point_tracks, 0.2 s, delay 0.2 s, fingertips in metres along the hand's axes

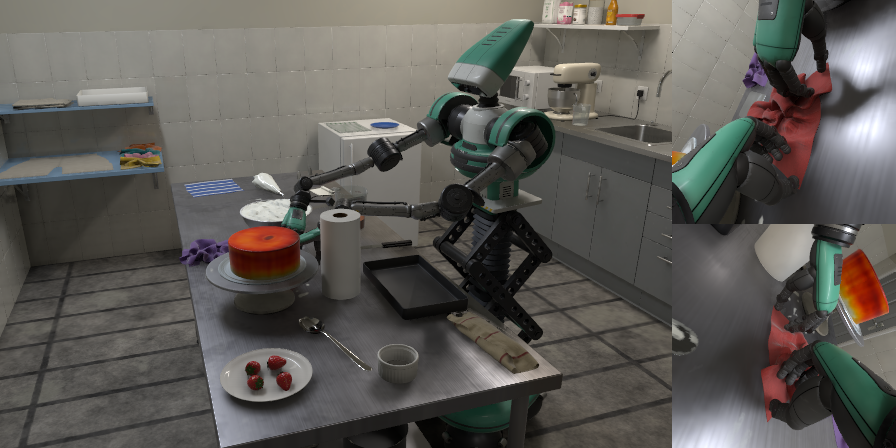R -141 87 1940, -24 93 27, 3 29 -96, 28, tips 15 26 124, 21 69 126, 4 69 125, -13 69 122, -27 71 109. L -90 132 1814, -8 98 17, 94 13 -30, 30, tips 15 -25 125, 21 -71 126, 4 -69 125, -12 -70 121, -27 -72 109. Base. Camera 1594, -1 -94 -34
0: (300.5, 215.4, 1.907)
1: (292.5, 246.9, 1.963)
2: (291.9, 251.7, 1.917)
3 thumb: (0.015, 0.026, 0.124)
4 index: (0.021, 0.069, 0.126)
5 middle: (0.004, 0.069, 0.125)
6 ring: (-0.013, 0.069, 0.122)
7 little: (-0.027, 0.071, 0.109)
10: (308.7, 227.5, 1.794)
11: (313.5, 266.8, 1.807)
12: (298.4, 264.4, 1.822)
13 thumb: (0.015, -0.025, 0.125)
14 index: (0.021, -0.071, 0.126)
15 middle: (0.004, -0.069, 0.125)
16 ring: (-0.012, -0.070, 0.121)
17 little: (-0.027, -0.072, 0.109)
base: (0.000, 0.000, 0.000)

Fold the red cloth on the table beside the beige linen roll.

0: (300.0, 216.9, 1.909)
1: (292.1, 248.9, 1.960)
2: (291.6, 252.6, 1.926)
3 thumb: (0.015, 0.031, 0.124)
4 index: (0.021, 0.060, 0.126)
5 middle: (0.004, 0.061, 0.125)
6 ring: (-0.013, 0.060, 0.122)
7 little: (-0.027, 0.064, 0.109)
10: (308.6, 229.1, 1.793)
11: (311.2, 268.1, 1.808)
12: (300.4, 266.3, 1.819)
13 thumb: (0.015, -0.032, 0.125)
14 index: (0.021, -0.061, 0.126)
15 middle: (0.004, -0.062, 0.125)
16 ring: (-0.012, -0.064, 0.121)
17 little: (-0.028, -0.064, 0.109)
